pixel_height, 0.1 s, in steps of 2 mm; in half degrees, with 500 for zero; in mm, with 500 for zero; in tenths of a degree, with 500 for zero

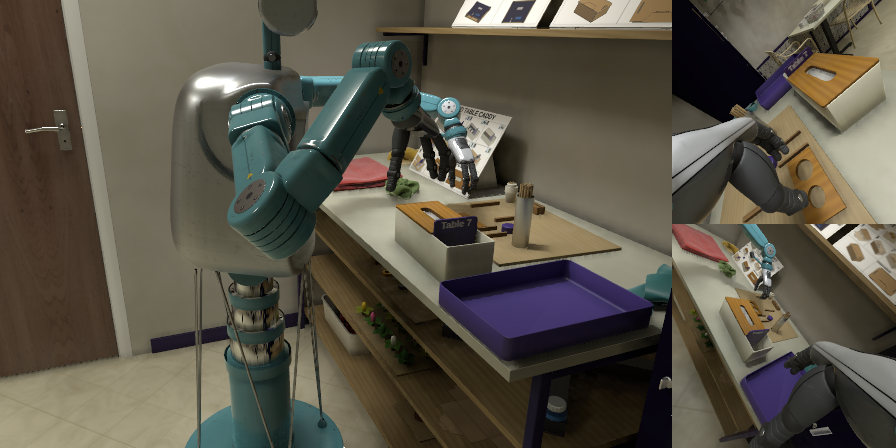R 136 252 915, 0 100 0, 76 1 65, 96, tips 15 -12 123, 21 106 124, 4 106 125. L 351 437 1503, 0 100 0, -35 0 94, 56, tips 15 -11 124, 21 -82 125, 4 -83 125. Base. Camera 1375, 0 34 94, 100 0 0

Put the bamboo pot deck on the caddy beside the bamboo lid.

R414178561t500500500i500500500m500500500 L460191459500508500501t500500500i500500500m500500500 B500500500
